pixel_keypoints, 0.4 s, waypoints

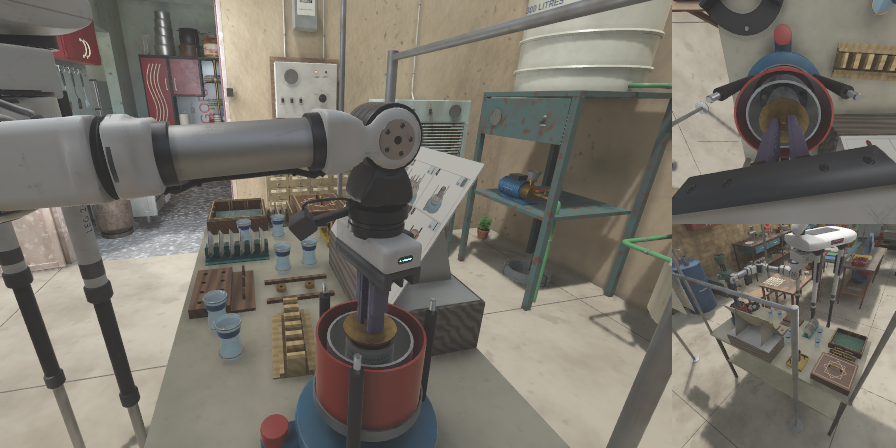R 43 118 425, -1 94 35, -45 -32 83, 12. Base. Camera 471, 2 -94 -35

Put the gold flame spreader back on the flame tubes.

R537522512545669488521632532 B500500500
